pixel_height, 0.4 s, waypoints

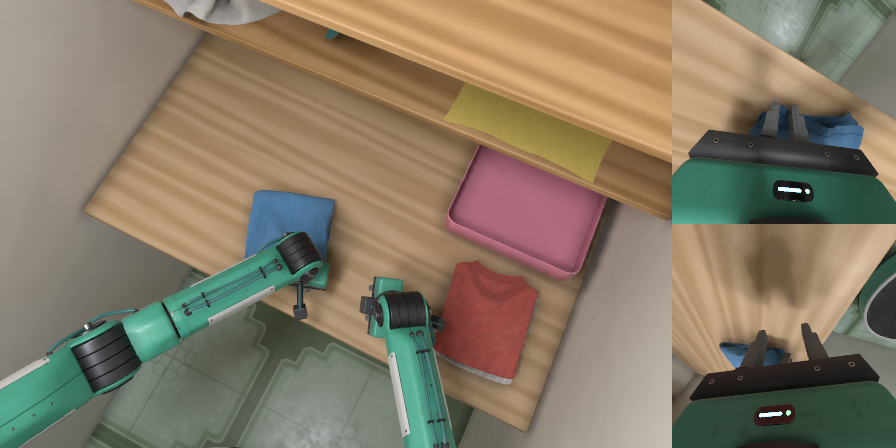R 46 1194 290, -20 93 31, -13 28 -95, 50. L -105 1251 344, -5 100 1, -99 -5 15, 15. Base. Camera 1265, -2 93 36, 100 2 0

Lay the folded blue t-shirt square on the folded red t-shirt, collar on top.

R372302071 L300285010500500500496 B500500500
